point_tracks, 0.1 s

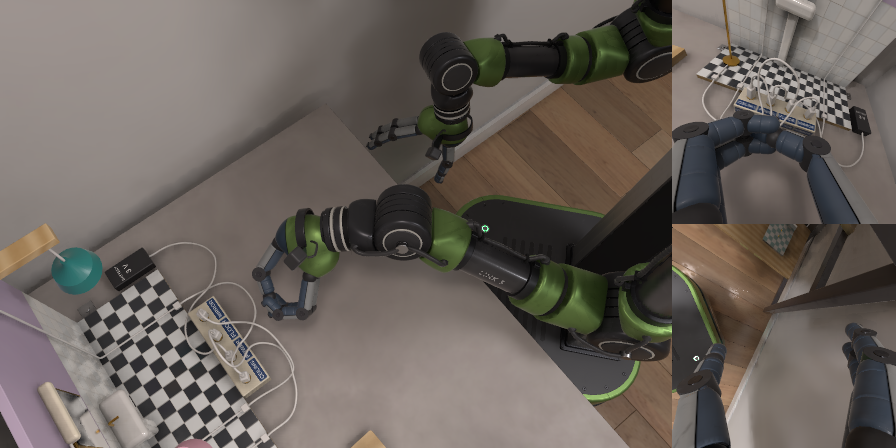R 135 -123 1138, -45 42 79, -86 -45 -25, 126, tips 0 -75 146, 12 74 147, -12 74 147. L -110 109 840, -65 72 26, -72 -69 9, 0, tips 0 -25 128, 12 -12 120, -12 -13 120. Camera 1684, -2 -38 -92
0: (444.9, 122.0, 1.043)
1: (439.0, 175.6, 1.156)
2: (374.1, 138.3, 1.120)
3: (0.000, -0.075, 0.146)
4: (0.012, 0.074, 0.147)
5: (-0.012, 0.074, 0.147)
10: (310.7, 240.6, 0.810)
11: (250.0, 297.3, 0.841)
12: (260.3, 307.4, 0.840)
13: (0.000, -0.025, 0.128)
14: (0.012, -0.012, 0.120)
15: (-0.012, -0.013, 0.120)

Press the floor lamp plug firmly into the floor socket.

0: (444.9, 121.9, 1.043)
1: (439.0, 175.5, 1.156)
2: (374.1, 138.3, 1.120)
10: (296.7, 254.1, 0.788)
11: (240.0, 307.4, 0.836)
12: (250.7, 317.2, 0.835)
13: (0.000, -0.003, 0.144)
14: (0.012, -0.012, 0.112)
15: (-0.012, -0.012, 0.113)
